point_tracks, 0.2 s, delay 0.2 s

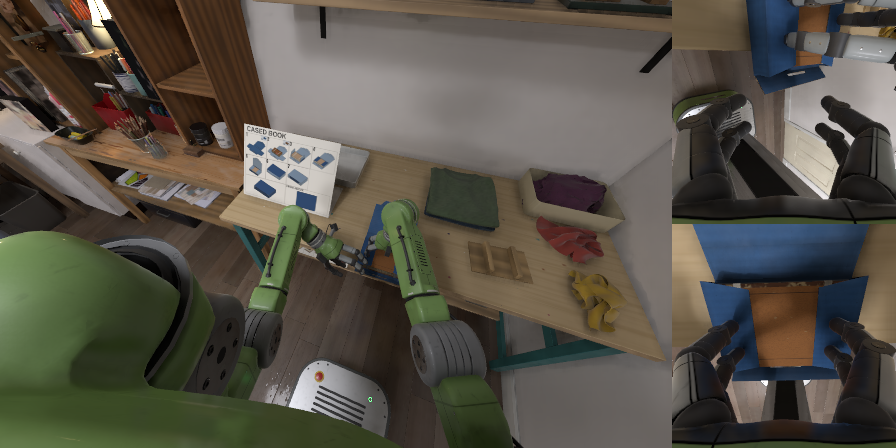R 174 111 789, 4 53 85, 94 27 -21, 101, tips 18 -58 147, 18 58 146, -18 58 147, -18 -58 147. L 51 145 738, 67 62 41, 66 -24 -71, 83, tips 18 49 147, 18 -50 147, -18 -48 147, -18 48 147. Base. Camera 742, 0 -61 -79
0: (390.4, 238.4, 0.687)
1: (367.8, 249.3, 0.802)
2: (401.6, 259.6, 0.777)
3: (0.018, -0.058, 0.147)
4: (0.018, 0.058, 0.146)
5: (-0.018, 0.058, 0.147)
6: (-0.018, -0.058, 0.147)
10: (325.4, 245.9, 0.689)
11: (362.1, 265.2, 0.702)
12: (339.9, 268.4, 0.775)
13: (0.018, 0.049, 0.147)
14: (0.018, -0.050, 0.147)
15: (-0.018, -0.048, 0.147)
16: (-0.018, 0.048, 0.147)
base: (0.000, 0.000, 0.000)

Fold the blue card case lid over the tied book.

0: (390.1, 239.5, 0.691)
1: (367.8, 250.3, 0.805)
2: (401.4, 260.4, 0.780)
5: (-0.018, 0.057, 0.147)
6: (-0.018, -0.057, 0.147)
10: (320.9, 224.9, 0.719)
11: (357.2, 242.5, 0.733)
12: (335.6, 246.0, 0.815)
13: (0.018, 0.053, 0.147)
14: (0.018, -0.053, 0.147)
15: (-0.018, -0.053, 0.147)
16: (-0.018, 0.053, 0.147)
